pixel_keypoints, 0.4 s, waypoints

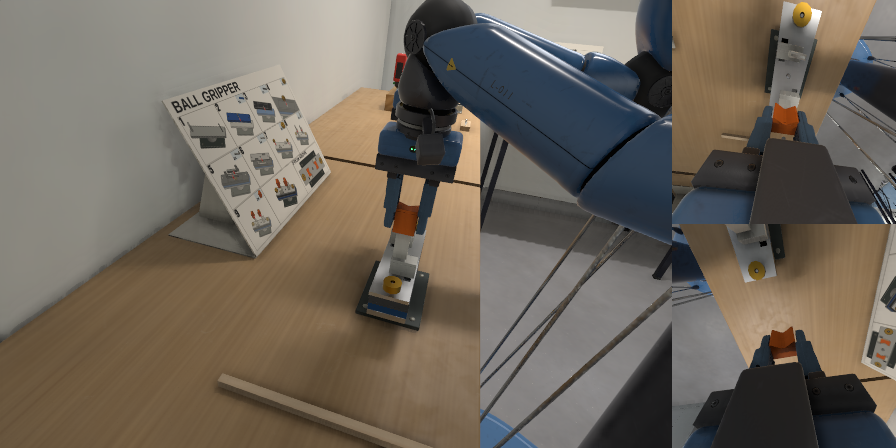R 141 -118 694, -7 85 52, -95 -22 23, 33. L 96 -7 513, -6 85 53, 95 22 -23, 33. Base. Camera 426, 6 -85 -52

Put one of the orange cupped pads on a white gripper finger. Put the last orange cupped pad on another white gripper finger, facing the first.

R587304500580405506570402494 L585372507576500514561496499
